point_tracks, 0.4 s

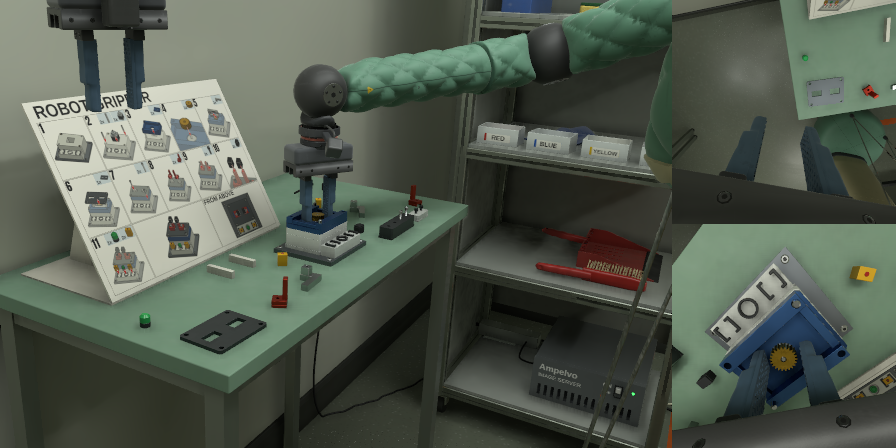R -33 -20 1191, -3 95 31, -86 13 -49, 30. L -240 -136 743, -4 95 32, 79 -17 59, 34. Base. Camera 1224, 4 -95 -32
0: (318.0, 143.5, 1.154)
1: (328.8, 209.9, 1.204)
2: (303.5, 213.5, 1.179)
10: (105.4, -19.9, 0.705)
11: (137.1, 96.1, 0.759)
12: (88.1, 99.1, 0.727)
base: (0.000, 0.000, 0.000)

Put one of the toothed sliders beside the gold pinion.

0: (318.8, 135.0, 1.150)
1: (329.6, 201.9, 1.200)
2: (304.2, 205.3, 1.175)
10: (113.0, -28.0, 0.708)
11: (144.0, 88.0, 0.763)
12: (95.7, 90.7, 0.731)
